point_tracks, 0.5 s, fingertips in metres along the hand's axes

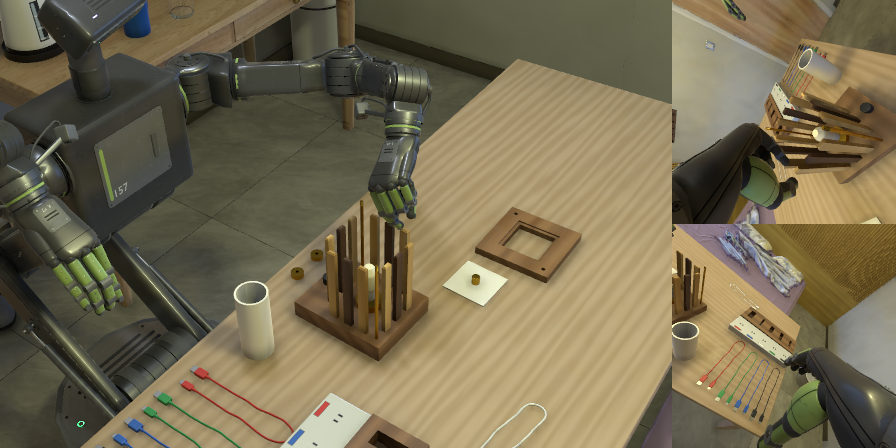R -353 80 1208, 3 77 64, 80 36 -47, 96, tips 15 -12 123, 21 106 124, 4 106 125, -13 107 122, -28 104 102. L 114 -9 1448, 37 85 37, 61 -52 59, 10, tips 16 -27 124, 16 -60 124, 6 -44 73, -10 -40 65, -21 -39 59. Base. Camera 1128, -3 -77 -64
0: (65.3, 213.6, 1.131)
1: (58.2, 263.6, 1.235)
2: (112.8, 296.0, 1.180)
3 thumb: (0.015, -0.012, 0.123)
4 index: (0.021, 0.106, 0.124)
5 middle: (0.004, 0.106, 0.125)
6 ring: (-0.013, 0.107, 0.122)
7 little: (-0.028, 0.104, 0.102)
10: (377.5, 154.9, 1.404)
11: (407.5, 212.9, 1.457)
12: (397.6, 222.0, 1.439)
13 thumb: (0.016, -0.027, 0.124)
14 index: (0.016, -0.060, 0.124)
15 middle: (0.006, -0.044, 0.073)
16 ring: (-0.010, -0.040, 0.065)
17 little: (-0.021, -0.039, 0.059)
base: (0.000, 0.000, 0.000)

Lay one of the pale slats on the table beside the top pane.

0: (65.4, 213.5, 1.131)
1: (58.4, 263.6, 1.235)
2: (112.9, 296.0, 1.180)
10: (376.0, 167.2, 1.420)
11: (405.1, 224.7, 1.472)
12: (396.6, 232.6, 1.456)
13 thumb: (0.015, -0.034, 0.122)
14 index: (0.016, -0.059, 0.123)
15 middle: (0.006, -0.043, 0.073)
16 ring: (-0.010, -0.040, 0.064)
17 little: (-0.021, -0.039, 0.058)
